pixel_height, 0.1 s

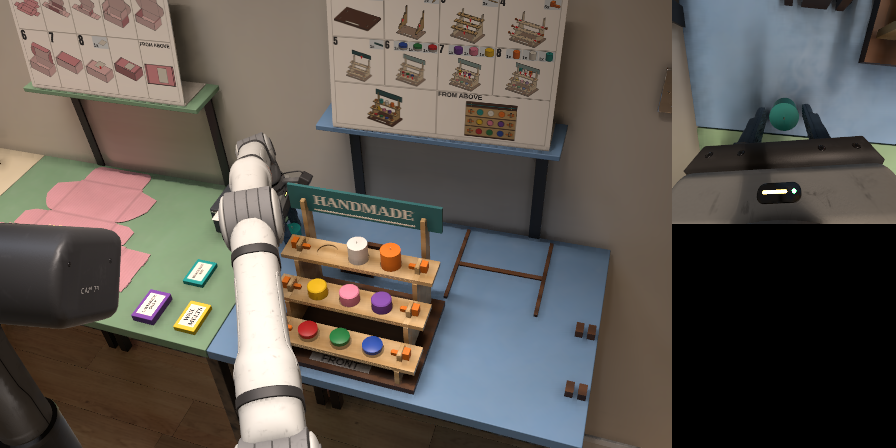R -211 1059 1193, 20 98 -4, -19 0 -98, 52. Base. Camera 1090, -7 66 75, 99 11 0

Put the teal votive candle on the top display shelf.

R291231031500500500500 B500500500
